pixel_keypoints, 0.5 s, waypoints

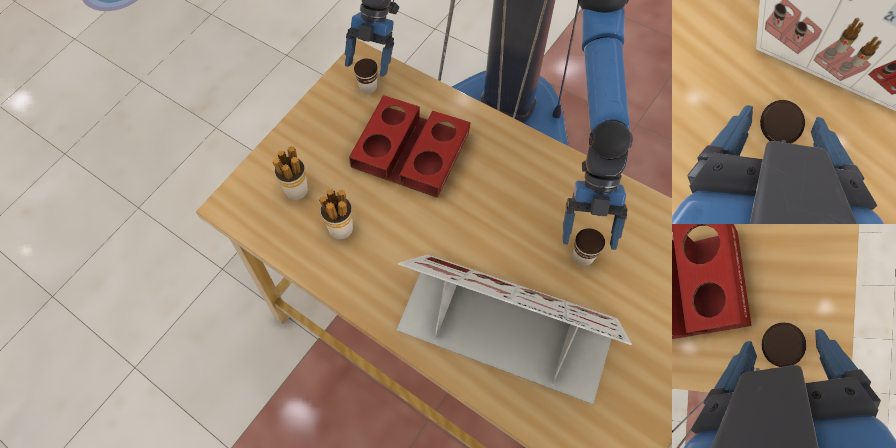R 77 -402 1753, -11 81 57, -89 -33 30, 86. L 537 32 1459, -1 88 47, -97 -11 19, 86. Camera 1436, -12 -47 -88

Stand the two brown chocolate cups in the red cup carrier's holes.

R535199502547276502510260502 L761450502
